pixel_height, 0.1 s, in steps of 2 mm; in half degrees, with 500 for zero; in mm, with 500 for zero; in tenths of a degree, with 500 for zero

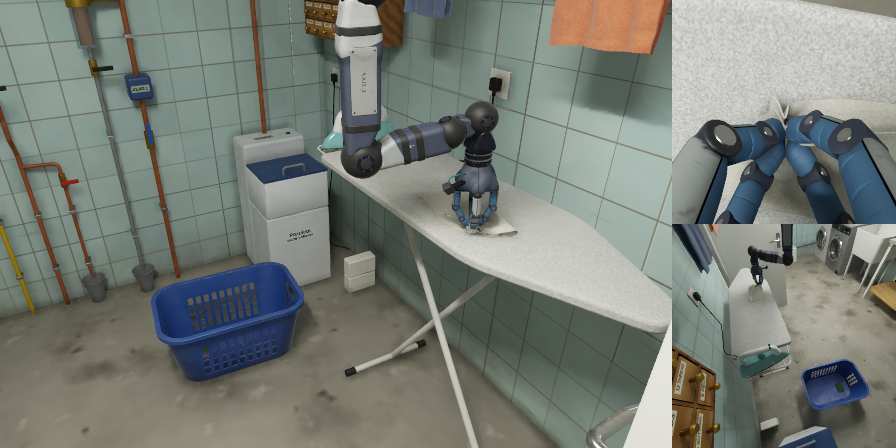R 315 555 1042, 4 100 1, 15 -1 99, 5, tips 0 -10 147, 12 0 147, 0 12 147, -10 1 147. Base. Camera 1466, -1 47 88, 100 2 0

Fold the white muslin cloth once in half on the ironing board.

R473212465501500493495t500515491i479500487m500480488r520499487 B500500500
